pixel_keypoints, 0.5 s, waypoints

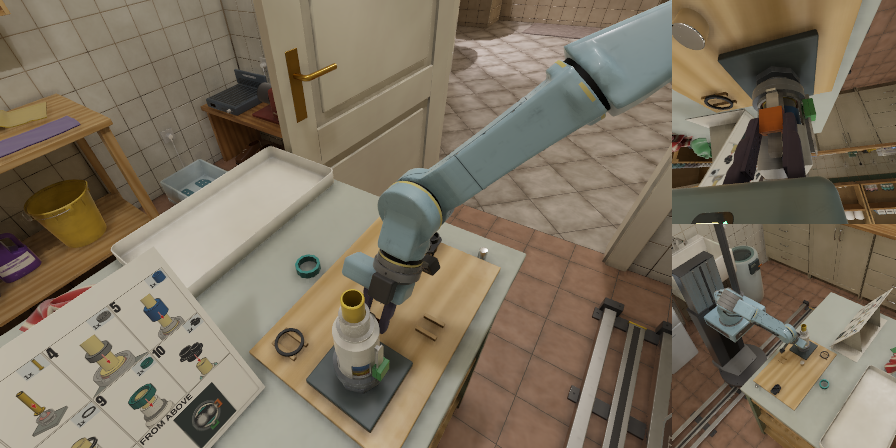R 68 152 539, -20 91 35, 79 37 -50, 24. Camera 603, -9 -73 -68

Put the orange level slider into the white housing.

R564552517537647505548657527
